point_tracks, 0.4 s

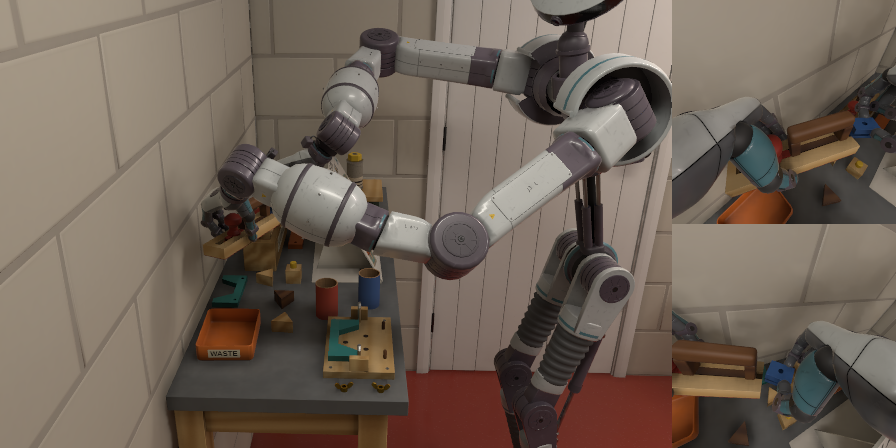R -147 -42 1615, -25 96 14, -72 -29 63, 13, tips 24 35 133, 26 80 135, 9 56 79. L -230 18 1474, 22 70 68, 88 15 -44, 52, tips 21 -19 153, 29 -91 155, 6 -91 155. Base. Camera 815, 0 -92 -39
0: (288.8, 161.0, 1.597)
1: (281.7, 208.3, 1.604)
2: (273.2, 204.9, 1.625)
3: (0.024, 0.035, 0.133)
4: (0.026, 0.080, 0.135)
5: (0.009, 0.056, 0.079)
10: (218.9, 192.7, 1.393)
11: (249.1, 233.0, 1.458)
12: (224.0, 228.2, 1.490)
13: (0.021, -0.019, 0.153)
14: (0.029, -0.091, 0.155)
15: (0.006, -0.091, 0.155)
base: (0.000, 0.000, 0.000)

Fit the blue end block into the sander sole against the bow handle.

0: (288.2, 163.4, 1.593)
1: (279.4, 210.1, 1.604)
2: (274.2, 208.0, 1.616)
3: (0.025, 0.043, 0.130)
4: (0.027, 0.071, 0.131)
10: (218.8, 192.3, 1.392)
11: (246.5, 232.1, 1.461)
12: (226.6, 228.3, 1.486)
13: (0.023, -0.052, 0.146)
14: (0.030, -0.070, 0.149)
15: (0.006, -0.080, 0.152)
